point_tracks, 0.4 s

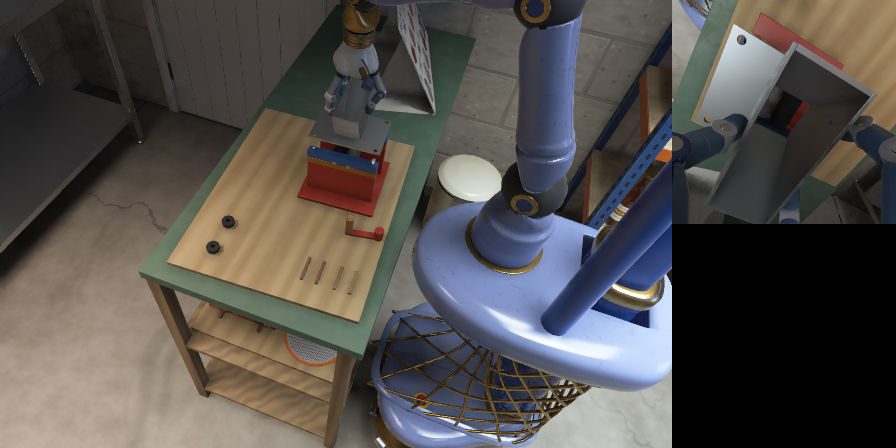R 32 -260 1068, -7 61 79, -95 -27 13, 73, tips 0 -40 148, 37 28 148, -37 28 148. Base. Camera 938, 6 -61 -79
0: (355.5, 53.0, 0.973)
1: (370.7, 107.3, 1.062)
2: (329.6, 96.9, 1.074)
3: (0.000, -0.040, 0.148)
4: (0.037, 0.028, 0.148)
5: (-0.037, 0.028, 0.148)
base: (0.000, 0.000, 0.000)

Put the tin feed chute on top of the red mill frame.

0: (354.9, 56.1, 0.978)
1: (366.9, 108.9, 1.068)
2: (332.5, 100.3, 1.078)
3: (0.000, -0.016, 0.141)
4: (0.031, 0.014, 0.146)
5: (-0.031, 0.015, 0.146)
